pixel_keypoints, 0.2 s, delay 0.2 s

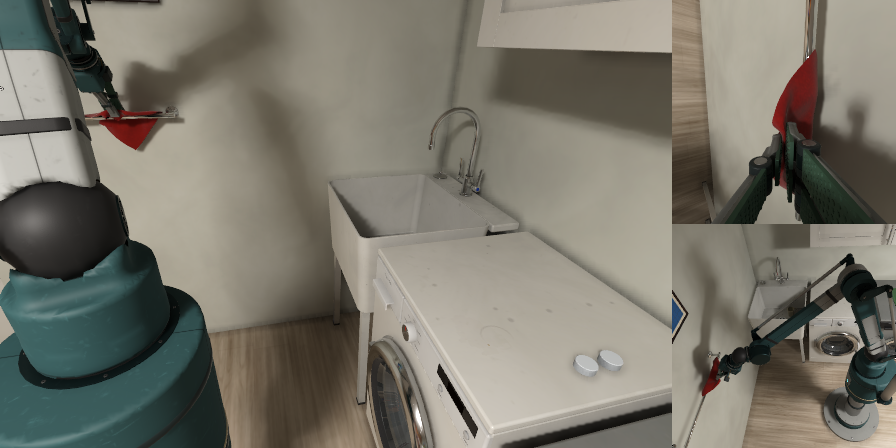R -771 -394 1209, -15 40 91, -17 -91 37, 4. Camera 1431, 1 -89 -46

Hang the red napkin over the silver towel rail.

R269311537284355529284345533
